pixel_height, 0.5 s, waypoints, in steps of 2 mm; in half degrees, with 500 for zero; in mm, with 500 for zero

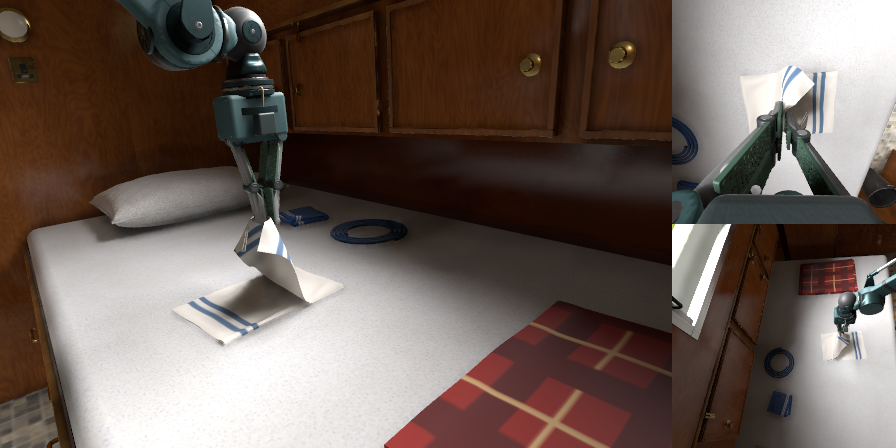R -148 194 760, 1 100 1, -77 1 -64, 3. Camera 1015, -2 29 96, 100 7 0

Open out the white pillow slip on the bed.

R278193425500500500502
